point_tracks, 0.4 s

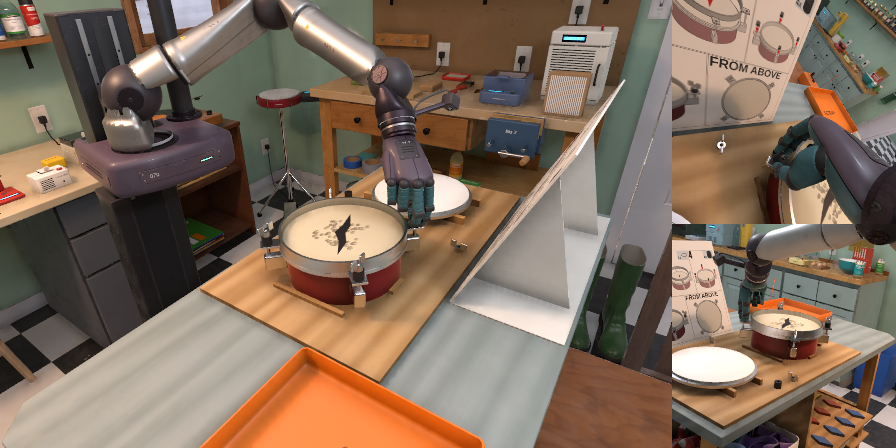R 136 -13 755, 5 87 50, 16 49 -86, 11, tips 15 32 124, 23 58 125, 6 58 125, -10 40 62, -21 40 56. Base. Camera 469, -5 -86 -50
0: (417.1, 149.7, 0.695)
1: (411.2, 211.5, 0.768)
2: (416.9, 219.9, 0.741)
3: (0.015, 0.032, 0.124)
4: (0.023, 0.058, 0.125)
5: (0.006, 0.058, 0.125)
6: (-0.010, 0.040, 0.062)
7: (-0.021, 0.040, 0.056)
base: (0.000, 0.000, 0.000)

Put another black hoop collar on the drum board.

0: (417.7, 137.0, 0.685)
1: (412.8, 202.2, 0.753)
2: (416.5, 207.5, 0.736)
3: (0.015, 0.041, 0.122)
4: (0.023, 0.055, 0.124)
5: (0.006, 0.053, 0.123)
6: (-0.010, 0.040, 0.058)
7: (-0.021, 0.041, 0.053)
